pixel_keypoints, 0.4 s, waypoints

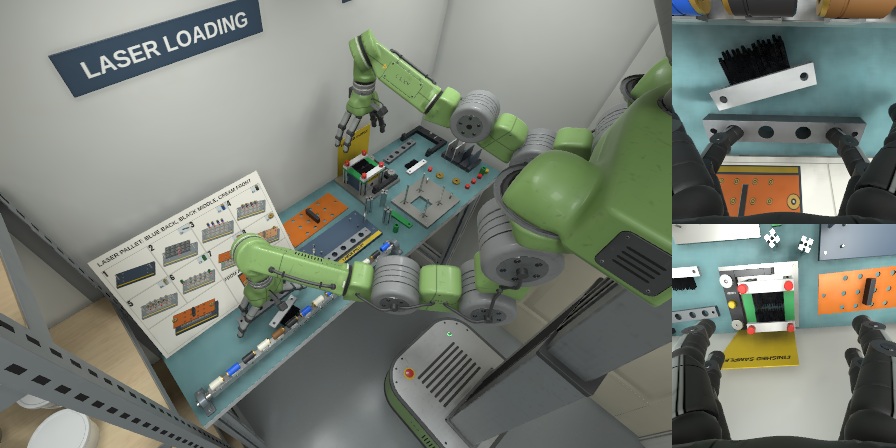R 74 -266 1056, 0 63 78, -77 50 -40, 126, tips 18 -74 147, 18 74 147, -18 74 147, -18 -74 147. L -176 220 936, 0 62 78, -75 52 -41, 126, tips 18 99 131, 18 -104 128, -18 -50 147, -18 52 146. Base. Camera 874, 0 -62 -78

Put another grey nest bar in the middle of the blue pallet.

R526313500 L425586492t500500500i500499499m500513500r500491500 B500500500
